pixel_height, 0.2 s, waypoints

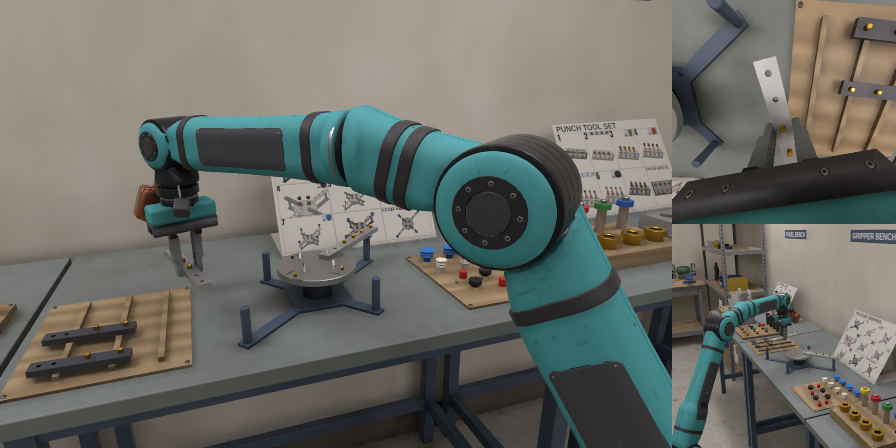R -275 319 764, 0 100 0, -83 1 -56, 23. Camera 412, -1 30 95, 100 2 0

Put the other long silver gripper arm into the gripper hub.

R212264099500444500477
